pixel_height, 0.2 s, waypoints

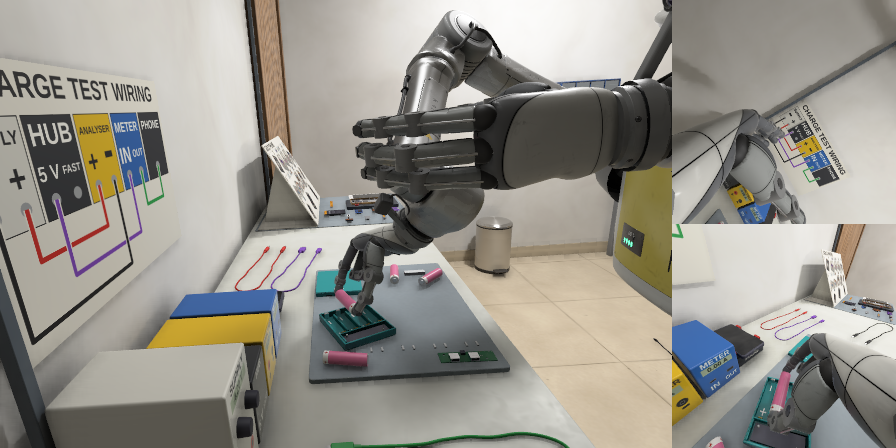R 3 299 589, -46 87 -18, -35 1 94, 40, tips 12 12 134, 17 88 136, 7 48 68, -11 47 60. L 72 17 366, -66 -2 75, 75 -16 65, 104, tips 9 10 133, 25 -112 135, 6 -113 135, -11 -113 131. Base. Camera 364, -2 28 96, 100 6 0

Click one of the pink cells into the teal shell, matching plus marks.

R347295064499498501485t500515498i501485499m500500500r500500500 L416122346500500500500 B500500500
